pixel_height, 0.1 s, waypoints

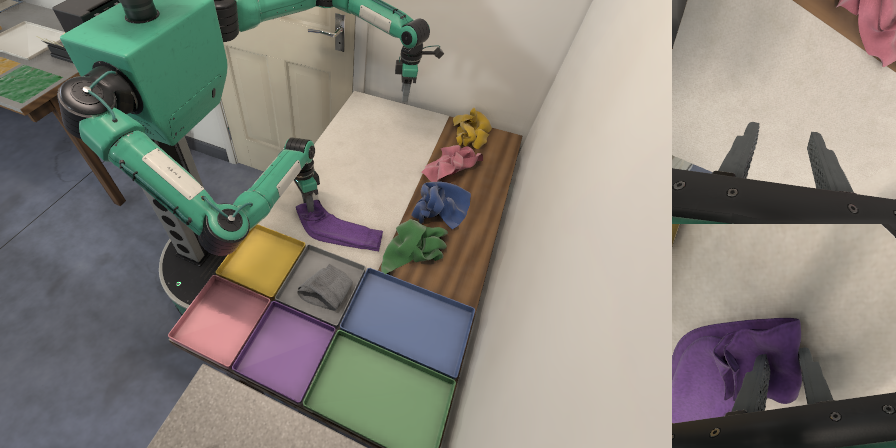R -90 995 854, 8 98 -18, -38 19 90, 30. L 241 810 1211, -1 100 0, -8 -1 -100, 50. Base. Camera 1013, 0 79 61, 100 0 0

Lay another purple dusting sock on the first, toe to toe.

R308205017493500498490 L404092203500500500500 B500499500
